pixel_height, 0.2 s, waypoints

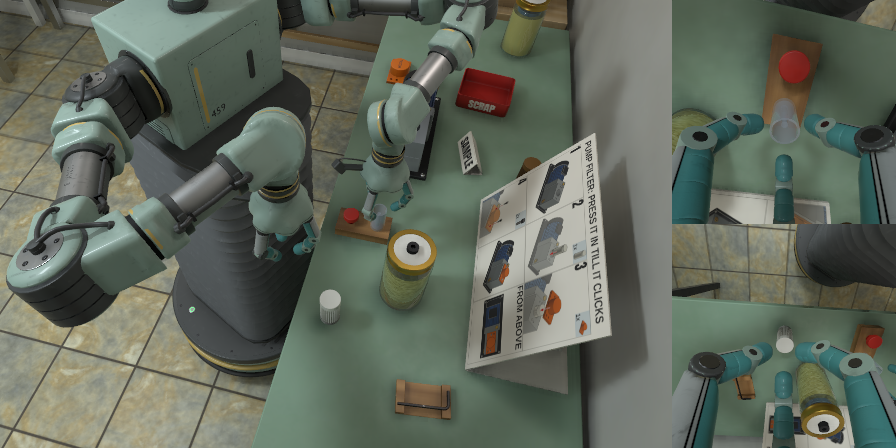R -70 693 435, 0 100 0, 64 0 77, 26, tips 0 -21 147, 18 10 147, -18 10 147. L 108 840 630, 0 100 0, -45 0 89, 44, tips 0 30 147, 26 -15 147, -26 -15 146. Base. Camera 943, 2 82 57, 100 -2 0

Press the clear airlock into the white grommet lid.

R284244250500500500499i500500500m500500500 L378213071499500501496t500496500i496502500m503502500 B500500500
